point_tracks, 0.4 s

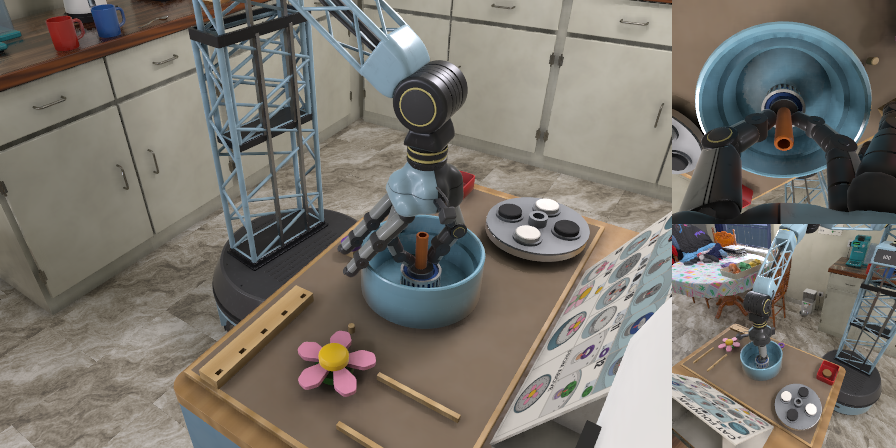R 142 50 925, 4 82 58, -99 13 -11, 18, tips 0 -22 176, 30 125 157, 0 20 178, -30 123 158. Camera 666, -4 -82 -58
0: (423.8, 191.9, 0.855)
1: (431.2, 251.2, 0.927)
2: (409.0, 254.3, 0.922)
3: (0.000, -0.022, 0.176)
4: (0.030, 0.125, 0.157)
5: (0.000, 0.020, 0.178)
6: (-0.030, 0.123, 0.158)

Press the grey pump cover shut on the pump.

0: (423.7, 194.3, 0.858)
1: (430.6, 253.4, 0.929)
2: (409.5, 256.3, 0.925)
3: (0.000, -0.021, 0.175)
5: (0.000, 0.019, 0.178)
6: (-0.030, 0.125, 0.157)
